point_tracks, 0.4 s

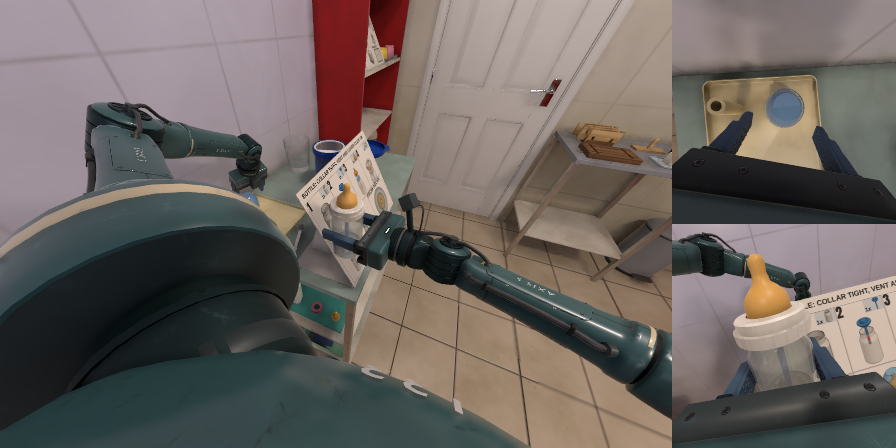R 5 0 463, -83 -29 47, 54 -57 61, 63. L -308 -112 800, -29 48 83, 68 -50 53, 84. Base. Head 50 42. Camera 539, 0 -74 -67
0: (393.0, 241.9, 0.407)
1: (326.0, 235.2, 0.438)
2: (347.8, 211.9, 0.489)
10: (247.6, 168.9, 0.701)
11: (261.1, 185.7, 0.828)
12: (235.4, 198.2, 0.773)
base: (0.000, 0.000, 0.000)
head: (0.872, 0.735)

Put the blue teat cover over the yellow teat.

0: (393.0, 241.8, 0.406)
1: (327.4, 233.6, 0.440)
2: (346.6, 213.1, 0.486)
10: (250.7, 173.3, 0.729)
11: (260.2, 189.5, 0.854)
12: (238.4, 202.7, 0.794)
